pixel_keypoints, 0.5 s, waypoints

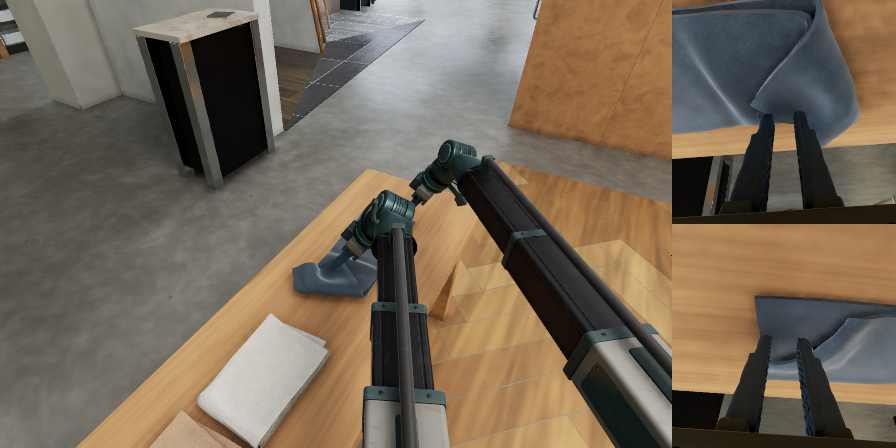R 184 -25 1080, -38 54 75, -53 54 -65, 24. L 4 91 929, -43 48 76, -53 55 -65, 18. Camera 1158, -2 -77 -63

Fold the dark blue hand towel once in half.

R589454512 L525532514
